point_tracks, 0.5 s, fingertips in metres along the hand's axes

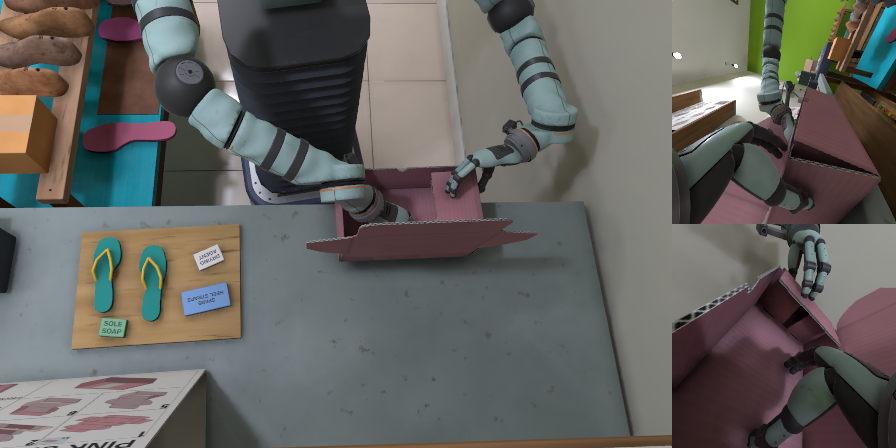R 104 10 1029, -2 38 92, 98 21 -6, 81, tips 13 -9 102, 18 89 104, 3 90 105. L 241 -61 993, -41 79 46, 80 7 60, 57, tips 13 -3 105, 18 -73 105, 4 -72 106. Base. Camera 981, 4 -34 -94
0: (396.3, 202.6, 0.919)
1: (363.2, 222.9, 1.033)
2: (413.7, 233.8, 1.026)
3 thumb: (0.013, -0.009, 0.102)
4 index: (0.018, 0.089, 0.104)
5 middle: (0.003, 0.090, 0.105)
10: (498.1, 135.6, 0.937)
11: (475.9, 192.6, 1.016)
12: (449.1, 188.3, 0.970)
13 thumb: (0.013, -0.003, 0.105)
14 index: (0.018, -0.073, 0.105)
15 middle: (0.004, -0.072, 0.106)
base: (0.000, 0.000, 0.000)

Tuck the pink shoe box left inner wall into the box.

0: (395.9, 205.1, 0.931)
1: (364.2, 224.4, 1.044)
2: (409.1, 234.5, 1.040)
3 thumb: (0.017, -0.006, 0.103)
5 middle: (0.004, 0.082, 0.107)
10: (485.2, 146.3, 0.920)
11: (473.5, 199.0, 1.007)
12: (446.2, 198.9, 0.987)
13 thumb: (0.013, -0.009, 0.105)
14 index: (0.018, -0.068, 0.105)
15 middle: (0.004, -0.071, 0.105)
